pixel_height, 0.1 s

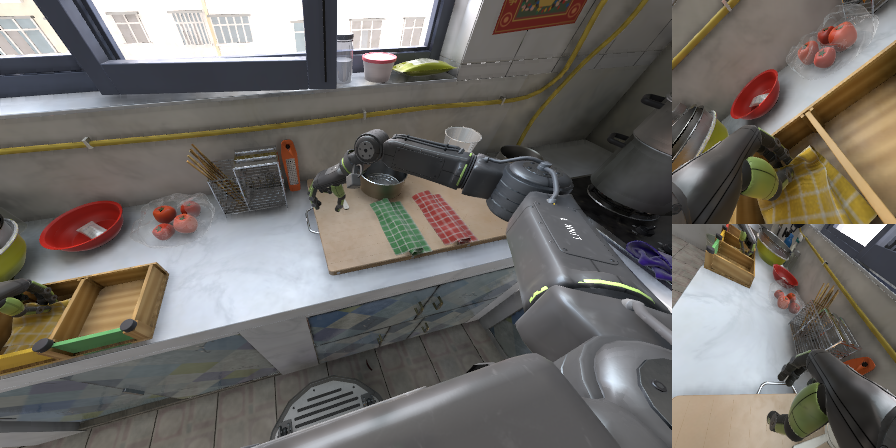R -24 451 476, 0 100 0, -96 0 27, 44, tips 15 17 124, 24 76 125, 6 76 125, -10 40 66, -21 39 60. L -729 560 219, 0 100 1, 25 1 -97, 0, tips 17 -45 122, 23 -59 125, 4 -56 124, -10 -43 56, -22 -42 51. Base. Head -15 48. Camera 605, 0 74 67, 100 0 0

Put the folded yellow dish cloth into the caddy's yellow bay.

R327205154500500500501t500500500i500500500m500500500l500500500 L044308042500500500500t498508502i500499500m502496500r500503506l501502505 B500500500 E499500
